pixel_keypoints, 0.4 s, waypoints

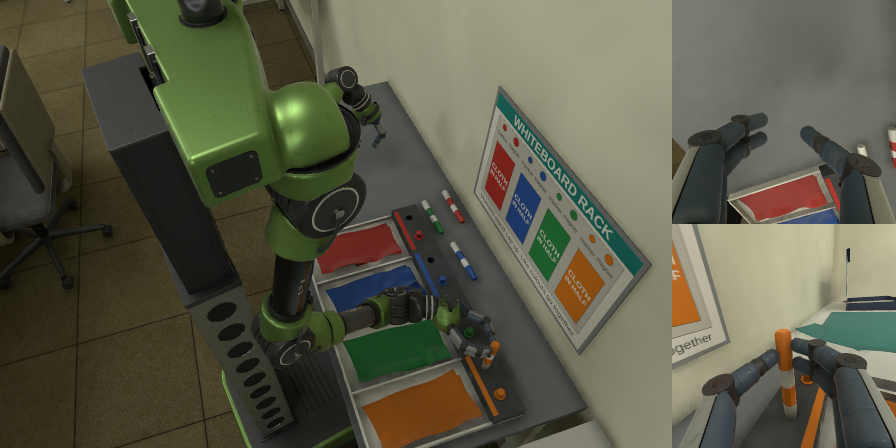R 353 279 1150, 71 53 -46, -70 58 -41, 12, tips 0 -14 145, 12 15 146, -12 15 146. L 96 -259 1586, 6 62 78, 97 14 -18, 35, tips 0 27 146, 12 -26 147, -12 -25 146. Base. Camera 1227, -6 -62 -78

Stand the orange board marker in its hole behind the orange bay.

R608634509653677507648686511t500509496i500492497m500492497 L529332500536378500522375499t500500500i500500500m500500500 B500500500
